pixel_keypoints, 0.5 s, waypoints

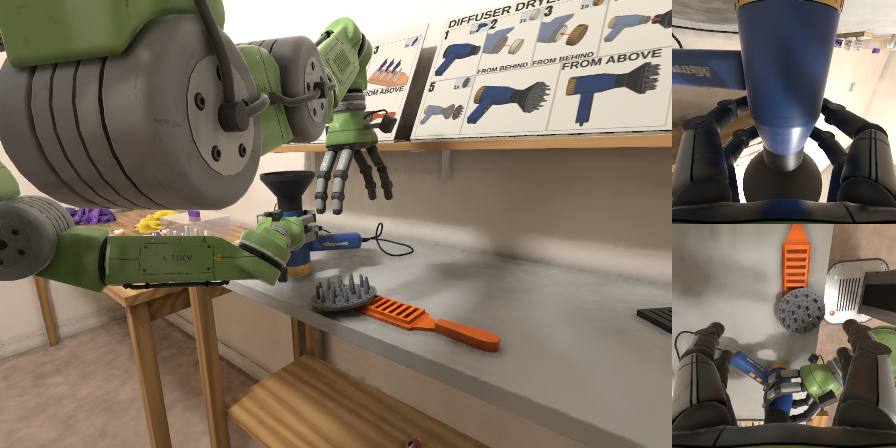R 37 -44 659, 10 98 19, -65 20 -73, 126, tips 19 -74 146, 18 74 146, -18 74 146, -18 -74 146. L -99 -4 818, 8 -23 97, -100 3 8, 68, tips 18 43 146, 18 -42 146, -18 -34 146, -18 35 146. Base. Camera 293, -4 -97 -22

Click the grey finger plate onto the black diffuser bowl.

R498474513519557521493593478t500500500i500500499m500500500r500500500 L442516499438496499471494500t500472494i501541488m501540485r501459485 B500500500
